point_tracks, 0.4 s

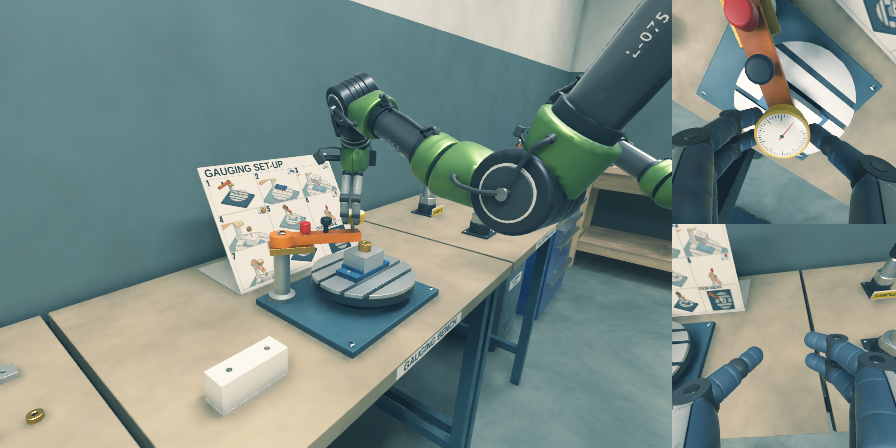R 398 -119 1008, -64 36 68, 65 -21 73, 39, tips 0 -29 146, 12 27 146, -12 28 147. L 35 -22 808, -3 97 26, 17 -25 95, 40, tips 0 29 144, 12 -28 147, -12 -29 146. Base. Camera 427, 3 -95 -31
0: (533.4, 155.2, 0.926)
1: (483.6, 178.6, 0.987)
2: (491.9, 175.8, 1.030)
3: (0.000, -0.029, 0.146)
4: (0.012, 0.027, 0.146)
5: (-0.012, 0.028, 0.147)
10: (354.4, 154.5, 0.778)
11: (353.5, 209.5, 0.837)
12: (349.9, 215.9, 0.780)
13: (0.000, 0.029, 0.144)
14: (0.012, -0.028, 0.147)
15: (-0.012, -0.029, 0.146)
base: (0.000, 0.000, 0.000)

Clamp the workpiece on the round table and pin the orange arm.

0: (533.3, 155.2, 0.927)
1: (483.6, 178.7, 0.987)
2: (492.0, 175.8, 1.030)
4: (0.012, 0.028, 0.146)
10: (354.4, 164.1, 0.785)
11: (353.1, 218.9, 0.836)
12: (350.1, 223.9, 0.793)
13: (0.000, 0.006, 0.137)
14: (0.012, -0.009, 0.141)
15: (-0.012, -0.011, 0.141)
